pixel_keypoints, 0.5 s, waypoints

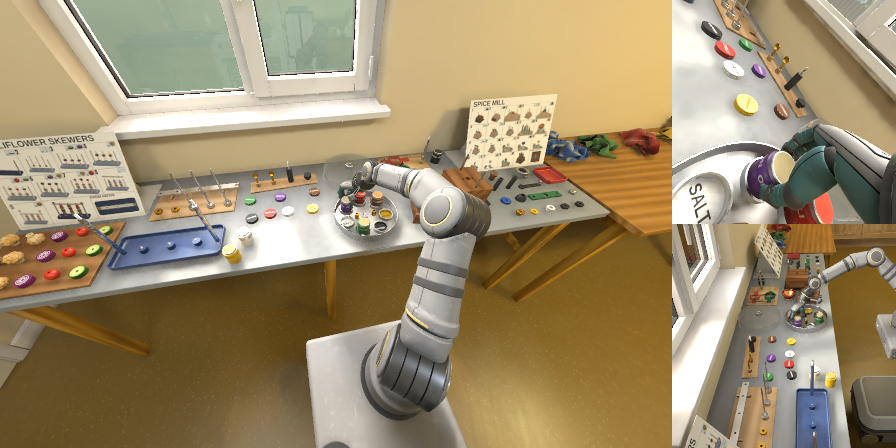R 41 -84 847, 0 66 75, -60 -60 53, 37, tips 14 14 104, 18 64 105, 3 62 105. Base. Camera 635, 0 -66 -75

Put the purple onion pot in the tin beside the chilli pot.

R511428502515474498504458505t500497500i500504500m500503500
